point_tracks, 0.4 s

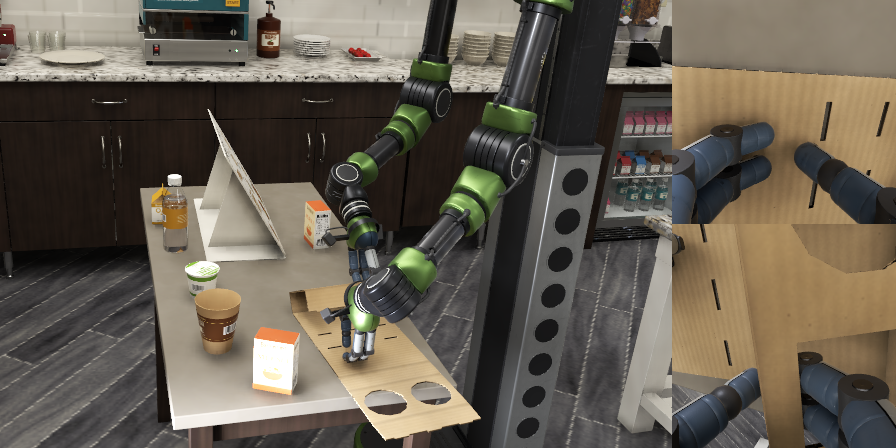R 64 137 1623, 9 100 4, -38 0 93, 0, tips 0 -19 143, 12 -4 144, -12 -4 144. L 27 237 1494, -19 74 64, -35 -66 66, 13, tips 0 15 145, 12 -15 147, -12 -15 147. Base. Camera 811, 6 -92 -38
0: (360.6, 231.3, 1.618)
1: (367.8, 288.8, 1.613)
2: (363.8, 288.1, 1.632)
3: (0.000, -0.019, 0.143)
4: (0.012, -0.004, 0.144)
5: (-0.012, -0.004, 0.144)
10: (362.5, 304.0, 1.418)
11: (346.0, 339.7, 1.505)
12: (352.1, 352.7, 1.484)
13: (0.000, 0.015, 0.145)
14: (0.012, -0.015, 0.147)
15: (-0.012, -0.015, 0.147)
base: (0.000, 0.000, 0.000)

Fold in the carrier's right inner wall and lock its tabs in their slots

0: (372.3, 247.6, 1.569)
1: (371.2, 303.6, 1.600)
2: (367.2, 299.6, 1.617)
3: (0.000, 0.000, 0.135)
4: (0.012, -0.020, 0.135)
5: (-0.012, -0.021, 0.134)
10: (362.9, 309.4, 1.423)
11: (344.3, 339.6, 1.519)
12: (354.9, 362.4, 1.482)
14: (0.012, -0.037, 0.152)
15: (-0.012, -0.039, 0.152)
